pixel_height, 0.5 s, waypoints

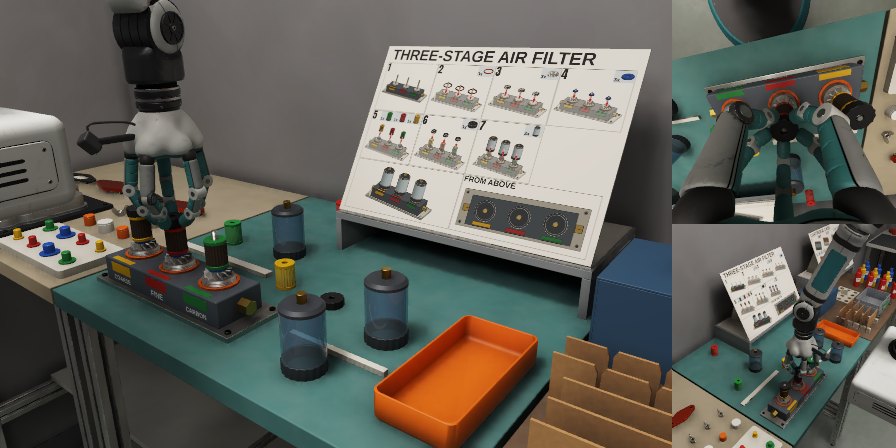R -239 262 797, 0 100 0, 26 0 97, 30, tips 0 -23 146, 22 -7 146, 13 19 146, -14 18 146, -22 -7 146. Base. Camera 391, -1 33 94, 100 3 0

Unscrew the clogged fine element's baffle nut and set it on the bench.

R172213131500380500485t500512494i483505491m491485491r512486490l515507492 B500500500
